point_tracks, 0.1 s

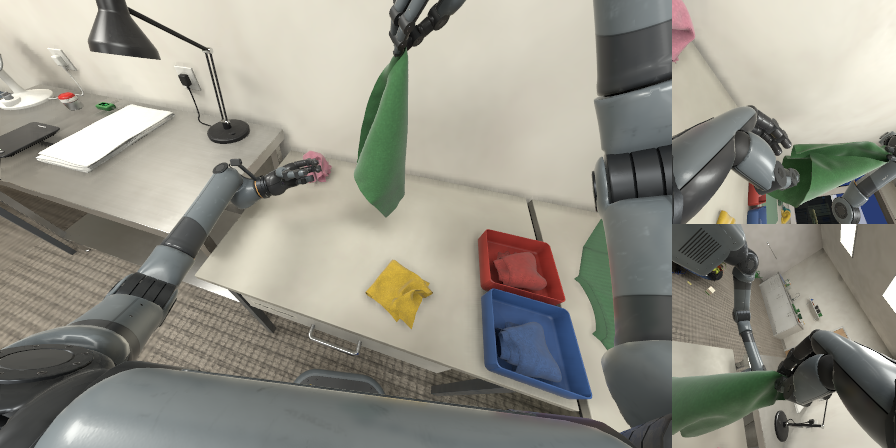R 105 -281 354, -40 35 85, -86 19 -48, 0, tips 19 45 121, 24 55 124, 6 45 123, -14 43 56. L -71 -144 600, 77 5 -63, -57 50 -66, 31, tips 17 -23 124, 26 -70 125, 6 -70 125, -13 -40 67. Base. Head 6 52. Camera 1418, 0 -62 -79
0: (472.5, -67.9, 0.252)
1: (406.8, 43.9, 0.359)
2: (397.6, 41.4, 0.349)
3: (0.019, 0.045, 0.121)
4: (0.024, 0.055, 0.124)
5: (0.006, 0.045, 0.123)
6: (-0.014, 0.043, 0.056)
10: (280.1, 172.4, 0.675)
11: (301.9, 171.6, 0.583)
12: (314.3, 165.1, 0.616)
13: (0.017, -0.023, 0.124)
14: (0.026, -0.070, 0.125)
15: (0.006, -0.070, 0.125)
16: (-0.013, -0.040, 0.067)
base: (0.000, 0.000, 0.000)
head: (0.104, 0.908)

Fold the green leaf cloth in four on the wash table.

0: (472.3, -68.0, 0.252)
1: (406.6, 43.9, 0.358)
2: (397.4, 41.4, 0.349)
3: (0.022, 0.073, 0.105)
4: (0.023, 0.038, 0.117)
5: (0.006, 0.031, 0.113)
6: (-0.013, 0.043, 0.056)
10: (286.2, 173.7, 0.683)
11: (304.0, 170.9, 0.582)
12: (318.0, 166.4, 0.613)
13: (0.016, -0.023, 0.123)
15: (0.006, -0.070, 0.124)
head: (0.102, 0.907)
